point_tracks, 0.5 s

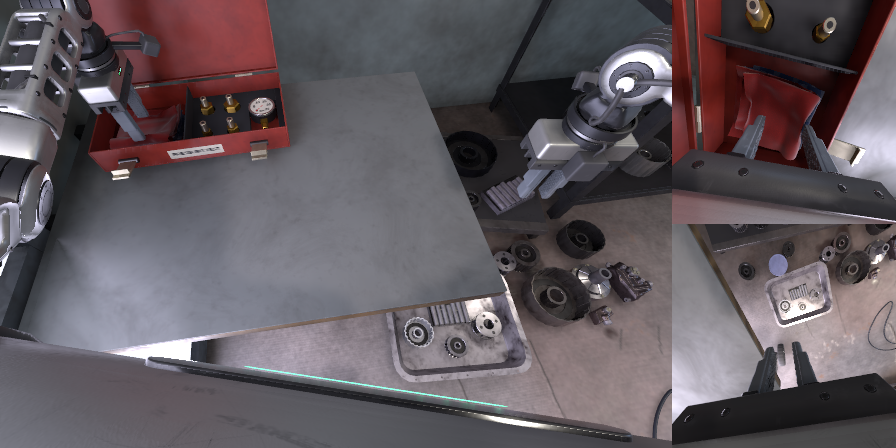R 313 -55 510, 0 50 87, 100 2 -1, 24. L -374 -192 619, -1 48 88, 18 86 -47, 52. Base. Head 8 60. Camera 495, 0 -50 -87
0: (586.7, 131.0, 0.406)
1: (521.2, 187.7, 0.510)
2: (549.2, 188.2, 0.510)
10: (97.8, 64.2, 0.514)
11: (135.6, 135.5, 0.602)
12: (139.6, 108.4, 0.636)
base: (0.000, 0.000, 0.000)
head: (0.139, 1.047)

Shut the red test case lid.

0: (586.3, 131.2, 0.406)
1: (520.9, 187.9, 0.510)
2: (548.9, 188.4, 0.510)
10: (75.5, 30.6, 0.448)
11: (126.7, 105.6, 0.556)
12: (125.5, 70.2, 0.573)
